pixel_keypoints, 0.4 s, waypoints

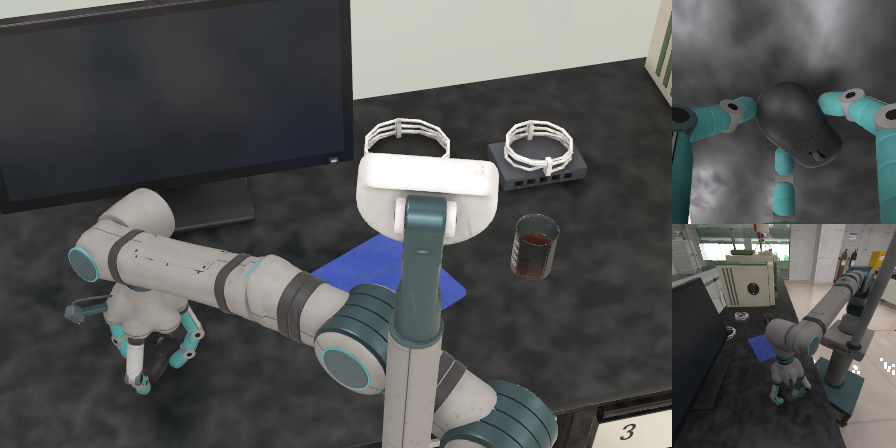R -285 217 1726, -4 77 64, 16 -62 76, 66, tips 0 -41 178, 43 24 179, -33 20 177. Camera 2312, 0 -69 -73

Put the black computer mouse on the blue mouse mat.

R408559523403667525413621518t501510497i484486494m506502499
